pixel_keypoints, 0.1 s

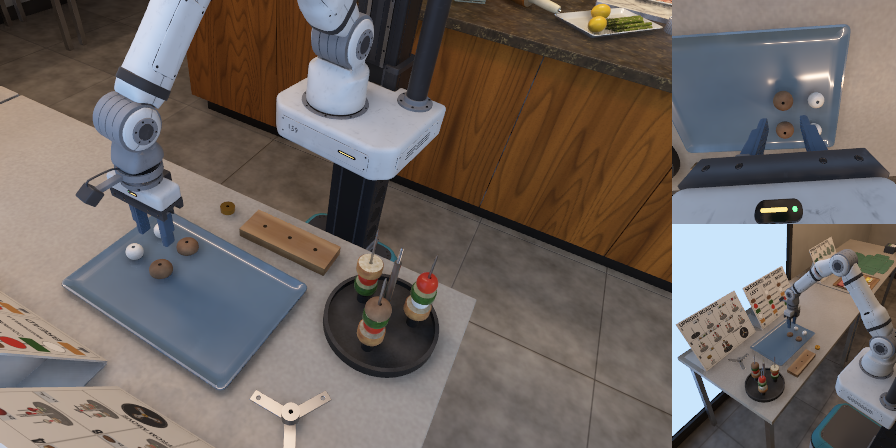R -315 14 808, -10 71 70, -88 -39 28, 45. Base. Camera 708, 10 -71 -70

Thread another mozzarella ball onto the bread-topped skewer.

R287436535315523532288502531 B500500500
